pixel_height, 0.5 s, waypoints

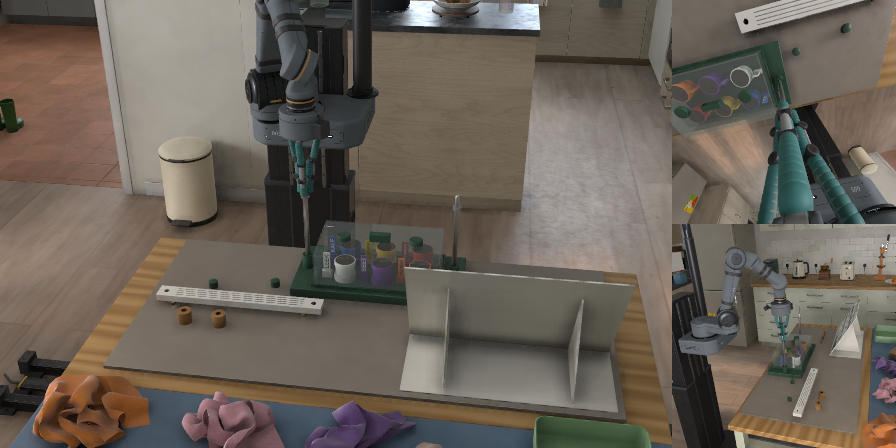R -91 898 1805, 0 100 0, -94 0 -33, 9. Base. Camera 1141, -1 48 88, 100 2 0

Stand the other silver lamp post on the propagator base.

R304189239499499499491 B500500500
